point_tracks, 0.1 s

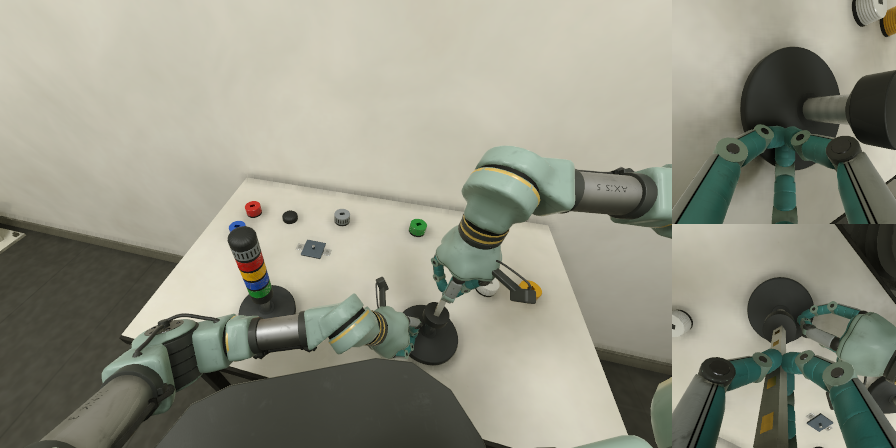R 204 120 510, 0 70 71, -100 -2 2, 2, tips 0 -10 146, 4 3 145, -10 6 146. L 160 244 621, 61 37 71, 71 -66 -27, 0, tips 0 6 146, 5 -2 146, -5 -2 146. Base. Head -10 45. Camera 1387, 0 -70 -71
0: (471.2, 246.8, 0.425)
1: (454.7, 290.1, 0.510)
2: (442.5, 289.9, 0.511)
3: (0.000, -0.010, 0.146)
4: (0.004, 0.003, 0.145)
5: (-0.010, 0.006, 0.146)
10: (381.2, 329.2, 0.536)
11: (411.9, 332.3, 0.618)
12: (404.8, 337.3, 0.624)
13: (0.000, 0.006, 0.146)
14: (0.005, -0.002, 0.146)
15: (-0.005, -0.002, 0.146)
base: (0.000, 0.000, 0.000)
head: (-0.176, 0.787)

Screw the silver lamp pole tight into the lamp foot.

0: (470.7, 245.3, 0.427)
1: (458.7, 290.8, 0.509)
2: (437.8, 286.6, 0.515)
3: (0.002, 0.014, 0.129)
4: (-0.013, -0.006, 0.133)
5: (0.007, -0.018, 0.129)
10: (381.3, 330.1, 0.540)
11: (420.5, 327.0, 0.615)
12: (395.7, 344.6, 0.634)
13: (0.000, -0.025, 0.122)
14: (-0.033, 0.019, 0.106)
15: (0.032, 0.019, 0.107)
head: (-0.174, 0.787)
